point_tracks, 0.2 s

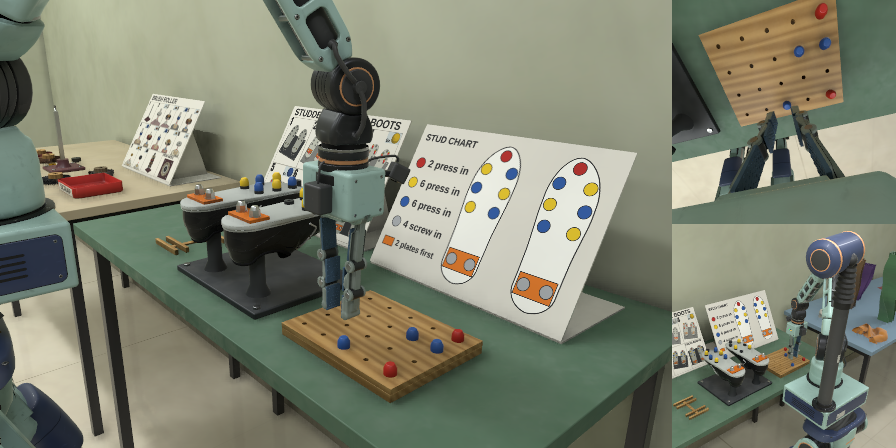R 7 100 769, -1 95 30, 65 24 -72, 27. Base. Camera 404, 0 -95 -30
0: (341.4, 211.5, 0.733)
1: (328.7, 290.9, 0.786)
2: (351.5, 302.6, 0.752)
base: (0.000, 0.000, 0.000)

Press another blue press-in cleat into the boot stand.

0: (341.9, 225.4, 0.736)
1: (330.0, 303.8, 0.789)
2: (352.8, 315.7, 0.754)
